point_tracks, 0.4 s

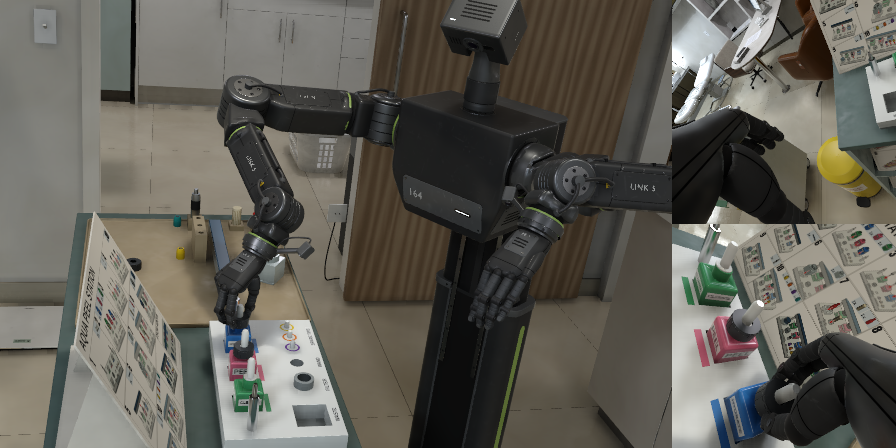R -171 164 1455, -10 91 40, -66 24 -71, 25, tips 12 20 104, 20 57 106, 5 57 105, -8 35 48, -18 34 43. L 228 118 1184, -11 91 39, 69 -22 69, 81, tips 13 10 103, 18 -89 104, 3 -90 105, -11 -90 102, -24 -88 86. Base. Camera 836, 11 -91 -39
0: (241.1, 255.3, 1.408)
1: (246.8, 312.7, 1.471)
2: (227.9, 320.8, 1.439)
3: (0.012, 0.020, 0.104)
4: (0.020, 0.057, 0.106)
5: (0.005, 0.057, 0.105)
6: (-0.008, 0.035, 0.048)
7: (-0.018, 0.034, 0.043)
10: (511.1, 229.0, 1.137)
11: (514.1, 295.8, 1.219)
12: (474.8, 315.8, 1.149)
13: (0.013, 0.010, 0.103)
14: (0.018, -0.089, 0.104)
15: (0.003, -0.090, 0.105)
16: (-0.011, -0.090, 0.102)
17: (-0.024, -0.088, 0.086)
base: (0.000, 0.000, 0.000)

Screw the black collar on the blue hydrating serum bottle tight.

0: (242.3, 255.4, 1.407)
1: (246.1, 317.5, 1.455)
2: (228.9, 316.0, 1.453)
3: (0.015, 0.039, 0.098)
4: (0.018, 0.045, 0.102)
5: (0.005, 0.049, 0.102)
6: (-0.009, 0.035, 0.047)
7: (-0.018, 0.034, 0.044)
10: (511.7, 229.9, 1.136)
11: (514.6, 296.6, 1.218)
12: (475.3, 316.7, 1.149)
